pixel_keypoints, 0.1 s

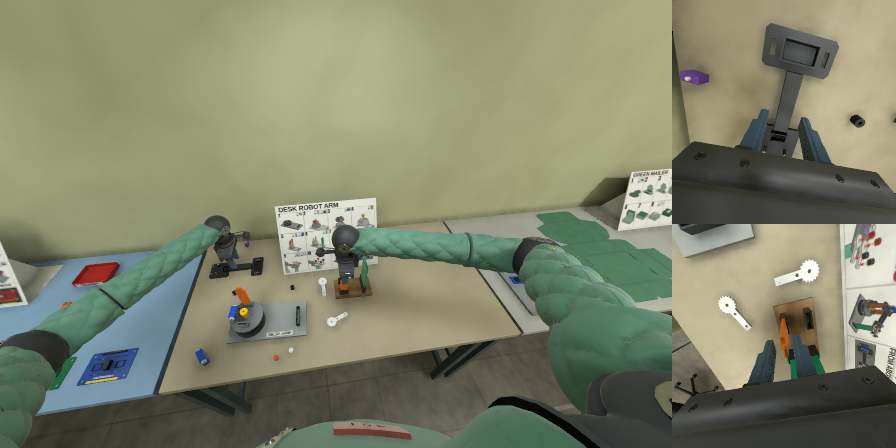R 31 198 834, 0 73 68, -11 -68 72, 24. L -436 161 974, 0 72 69, 14 69 -71, 42. Base. Camera 843, 0 -72 -69

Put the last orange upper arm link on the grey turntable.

R508552511508587516506576505 L389527500397563500400546500 B500500500
